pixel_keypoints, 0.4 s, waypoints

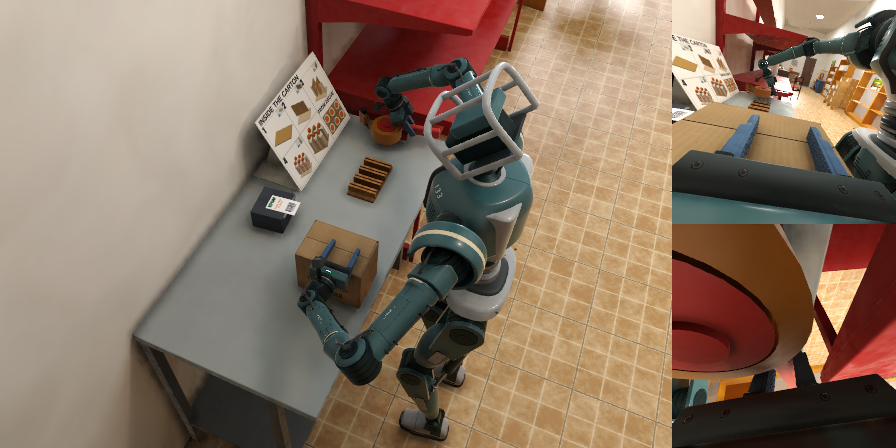R 281 -344 2226, 53 63 57, 26 -76 60, 22. L 25 70 1733, 43 -69 58, 90 33 -27, 66. Base. Camera 2432, -1 -63 -78

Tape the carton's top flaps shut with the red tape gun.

R565299469575342477576337472 L489584502519544503495530502 B500500500
